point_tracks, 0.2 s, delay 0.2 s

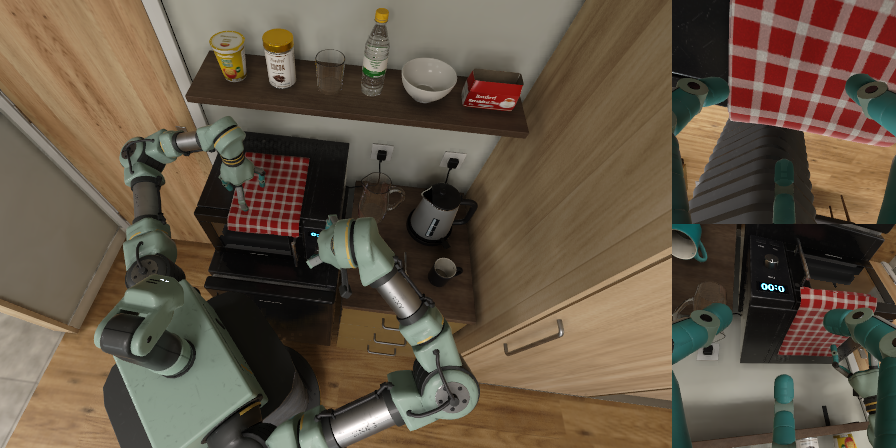R -11 54 773, -20 10 98, -89 -44 -14, 74, tips 0 -51 147, 36 21 147, -36 21 147. L -279 -96 1031, -3 52 85, 79 -51 34, 95, tips 0 59 147, 47 -27 147, -47 -27 147. Camera 1173, 3 -51 -86
0: (341.3, 244.4, 0.656)
1: (348.1, 255.0, 0.780)
2: (311.8, 237.3, 0.767)
3: (0.000, -0.051, 0.147)
4: (0.036, 0.021, 0.147)
5: (-0.036, 0.021, 0.147)
10: (235.5, 165.7, 0.929)
11: (260.4, 183.0, 1.051)
12: (227.4, 200.9, 1.012)
13: (0.000, 0.059, 0.147)
14: (0.047, -0.027, 0.147)
15: (-0.047, -0.027, 0.147)

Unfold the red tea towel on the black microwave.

0: (347.8, 253.4, 0.664)
1: (347.7, 253.5, 0.788)
2: (319.3, 243.8, 0.772)
3: (0.000, -0.036, 0.147)
4: (0.029, 0.017, 0.147)
5: (-0.029, 0.017, 0.147)
10: (244.9, 166.9, 0.974)
11: (268.6, 182.6, 1.097)
12: (235.8, 200.8, 1.056)
13: (0.000, 0.058, 0.147)
14: (0.050, -0.029, 0.146)
15: (-0.051, -0.029, 0.146)
